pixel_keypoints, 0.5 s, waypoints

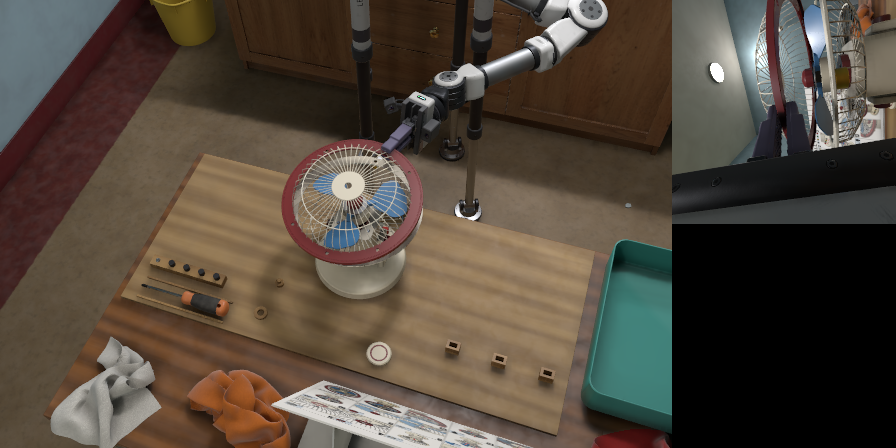R 99 -139 1355, -59 60 -53, -1 66 75, 8. Base. Camera 1297, -8 -56 -83

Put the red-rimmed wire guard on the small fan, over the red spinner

R589340506556384508555396503 B500500500
